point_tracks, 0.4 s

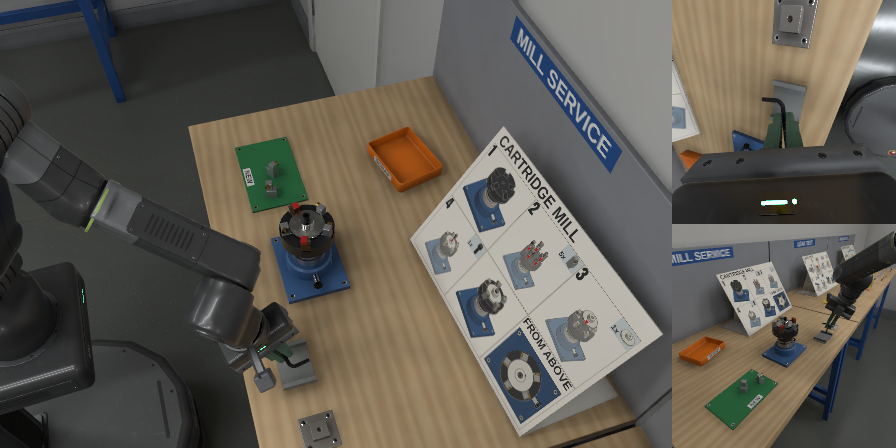R -89 213 1029, 31 42 85, -81 58 1, 5. Camera 1025, 0 -59 -80
0: (250.1, 332.2, 0.927)
1: (287.3, 347.4, 1.029)
2: (274.9, 356.2, 1.029)

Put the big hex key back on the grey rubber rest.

0: (241.3, 348.4, 0.964)
1: (288.4, 363.1, 1.055)
2: (278.9, 368.2, 1.060)
